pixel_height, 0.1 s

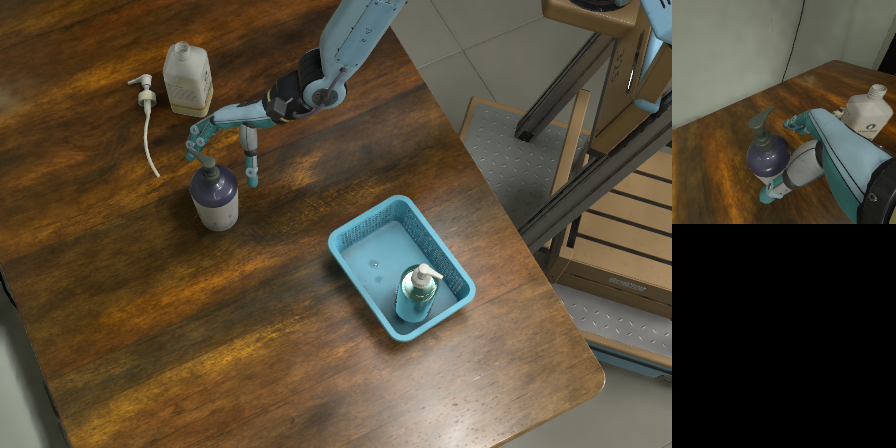R -153 1451 743, -29 75 -59, -90 0 44, 96, tips 15 -12 123, 21 101 126, 4 106 125, -13 107 122, -28 104 102. Camera 1591, 2 91 40, 100 -3 0

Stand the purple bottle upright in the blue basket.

R216181114500500500500t500503501i500503499m500499500r500499500l500500500
